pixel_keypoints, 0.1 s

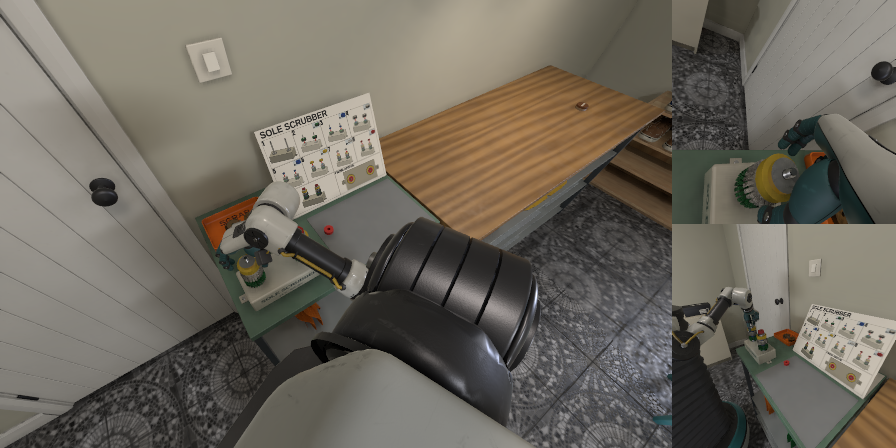R -216 95 682, 0 61 79, -100 1 -1, 66, tips 15 6 124, 24 87 126, 7 87 125, -10 40 60, -22 40 54. Base. Head -57 52. Camera 750, 0 -61 -79

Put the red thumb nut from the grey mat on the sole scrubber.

R396511489430555491390555491t500500500i500501499m500501500r500500503l501499503 B500500500 E501500
